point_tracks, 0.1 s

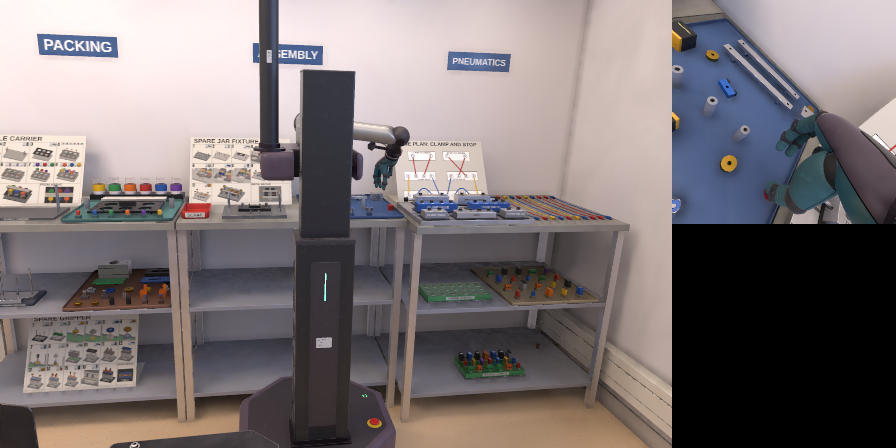R 183 -156 2058, -3 97 25, -31 -25 92, 38, tips 15 20 124, 24 73 125, 6 74 125, -10 41 66, -21 39 60. Base. Camera 472, 3 -97 -25
0: (381.7, 155.0, 2.028)
1: (383.0, 185.9, 2.031)
2: (377.3, 183.4, 2.085)
3: (0.015, 0.020, 0.124)
4: (0.024, 0.073, 0.125)
5: (0.006, 0.074, 0.125)
6: (-0.010, 0.041, 0.066)
7: (-0.021, 0.039, 0.060)
base: (0.000, 0.000, 0.000)

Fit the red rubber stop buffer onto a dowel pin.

0: (392.3, 162.8, 2.043)
1: (393.6, 193.4, 2.047)
2: (387.6, 190.6, 2.101)
4: (0.023, 0.074, 0.125)
